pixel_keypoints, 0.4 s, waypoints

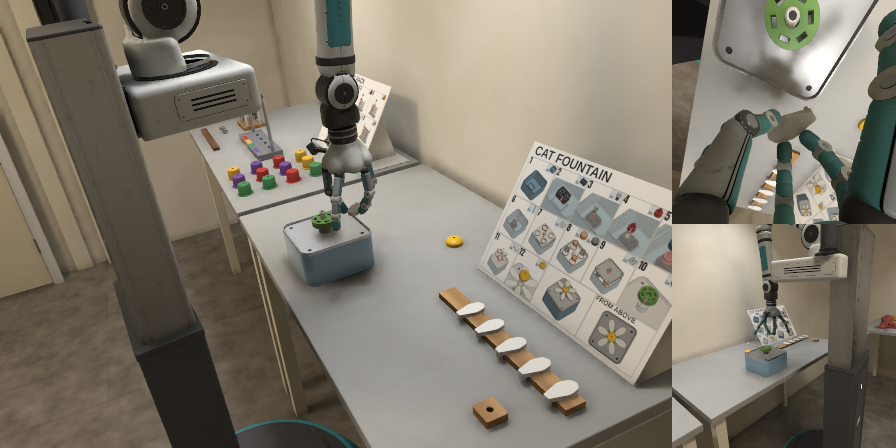R 37 -41 1184, 14 88 45, 98 -8 -16, 30, tips 0 -19 151, 112 -36 130, 15 21 148, -13 19 148, -86 -28 147. Base. Camera 686, -14 -88 -45

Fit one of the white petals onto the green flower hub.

R490387524492462528504465518t500504499i500500500m500499499r502494497l500500500 B500500500
